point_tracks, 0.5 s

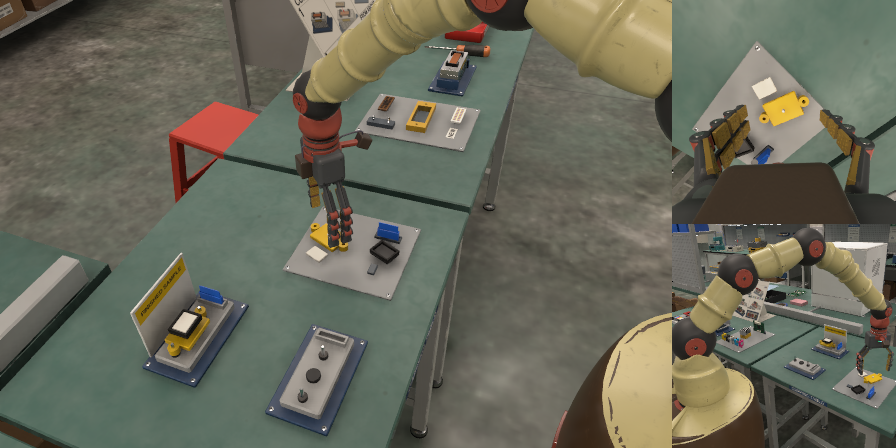R -18 -7 1105, 4 74 67, -40 -60 69, 112. Camera 792, -4 -74 -67
0: (322.5, 170.5, 1.024)
1: (339.6, 240.3, 1.059)
2: (313.5, 200.4, 1.150)

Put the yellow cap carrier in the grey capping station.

0: (323.3, 175.1, 1.029)
1: (348.1, 240.8, 1.070)
2: (306.8, 207.4, 1.149)
